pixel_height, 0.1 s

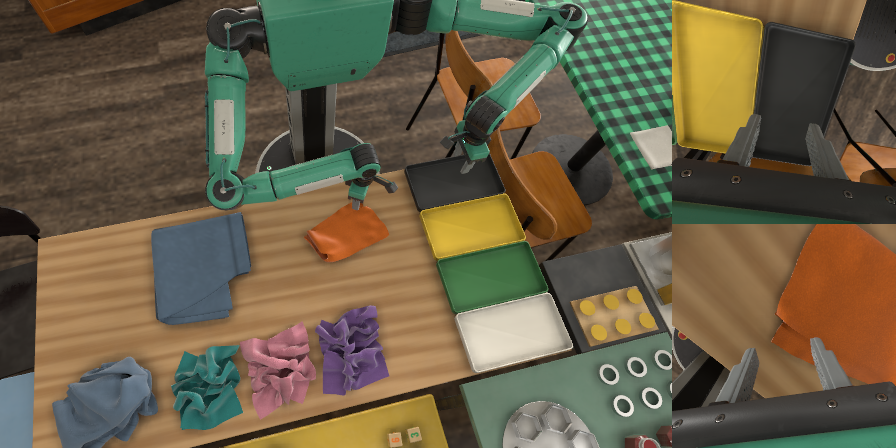R 112 1242 648, 0 100 -1, -32 0 -95, 56. L 394 1100 695, 1 100 0, -24 0 97, 50. Base. Camera 1293, 3 91 41, 100 -3 0

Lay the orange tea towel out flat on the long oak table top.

R357197050500507500493 B500500500
